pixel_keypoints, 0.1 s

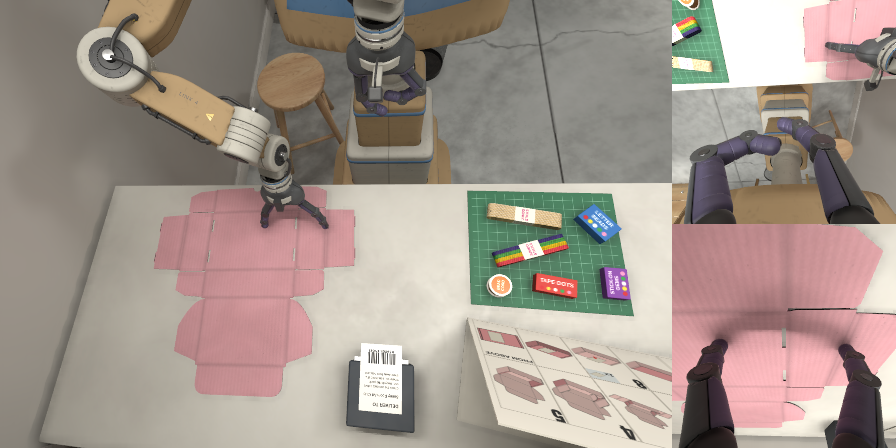R -99 0 829, 13 57 81, 99 1 -16, 126, tips 0 -75 146, 0 74 146. L 77 -191 577, 15 33 93, -99 -2 17, 0, tips 0 0 146, 0 -11 108. Base. Camera 1573, -15 -34 -93

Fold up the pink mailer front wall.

R451449502436497501492498502t500504501i500500500 L543241500539327500551326500t500500500i500500501 B500500500
